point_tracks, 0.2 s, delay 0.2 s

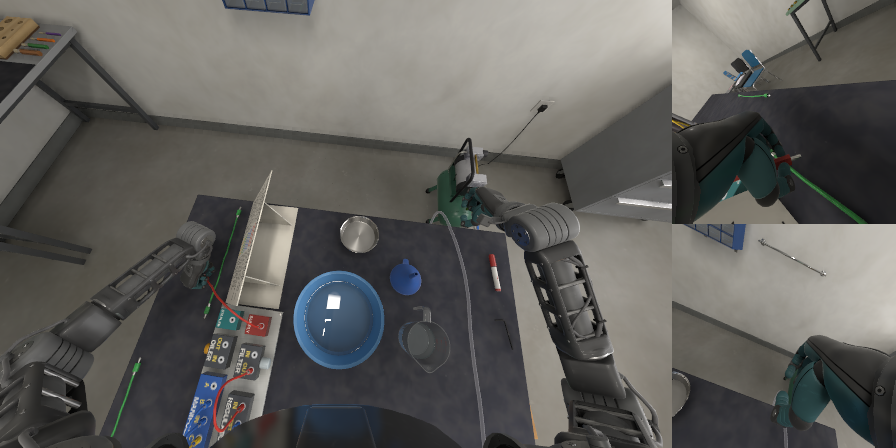R 348 -31 619, -16 32 93, 24 -90 35, 12, tips 17 28 107, 17 66 107, 7 44 74, -10 41 66. L -449 193 786, 13 45 88, 62 -73 28, 2, tips 18 -34 106, 18 -58 108, 7 -45 63, -10 -42 56. Base. Head 0 69. Camera 856, 0 -36 -93
0: (496.9, 192.7, 0.507)
1: (460.4, 217.1, 0.614)
2: (461.0, 206.8, 0.625)
3: (0.017, 0.028, 0.107)
4: (0.017, 0.066, 0.107)
5: (0.007, 0.044, 0.074)
6: (-0.010, 0.041, 0.066)
10: (182.0, 268.7, 0.680)
11: (209.4, 275.4, 0.789)
12: (204.4, 280.5, 0.783)
13: (0.018, -0.034, 0.106)
14: (0.018, -0.058, 0.108)
15: (0.007, -0.045, 0.063)
16: (-0.010, -0.042, 0.056)
base: (0.000, 0.000, 0.000)
head: (0.000, 1.200)

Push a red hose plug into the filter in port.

0: (496.9, 192.6, 0.507)
1: (460.4, 217.1, 0.614)
2: (461.0, 206.9, 0.625)
6: (-0.010, 0.041, 0.065)
10: (181.0, 293.0, 0.645)
11: (213.8, 300.0, 0.744)
12: (209.5, 305.3, 0.738)
13: (0.020, -0.051, 0.096)
14: (0.022, -0.041, 0.097)
16: (-0.010, -0.043, 0.056)
